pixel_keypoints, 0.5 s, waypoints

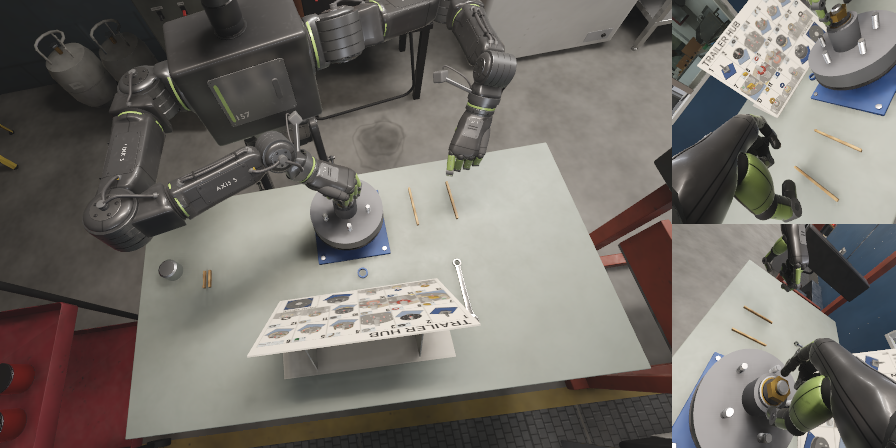R 15 -69 814, 12 40 91, 99 2 -14, 27, tips 14 18 124, 16 76 126, 7 43 72, -10 39 62, -22 40 56. L 290 -151 847, 12 40 91, 39 -86 32, 27, tips 16 -18 107, 16 -76 108, 7 -43 74, -10 -40 66, -21 -39 60. Base. Camera 1761, -11 -40 -91

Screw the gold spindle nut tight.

R499415500500463492512448508t501501500i499497500m499500502r500500503l501499503 L627361501620394503613421500t500500500i500500500m500500499r500500500l500500500
